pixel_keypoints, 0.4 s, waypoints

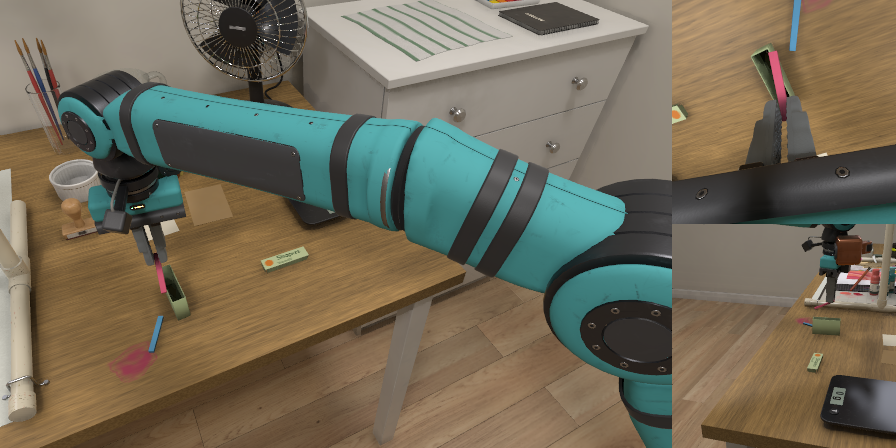R -266 44 679, -2 76 65, -93 22 -28, 7. Camera 611, 3 -73 -68

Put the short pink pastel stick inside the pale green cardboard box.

R302445495334535504313547497
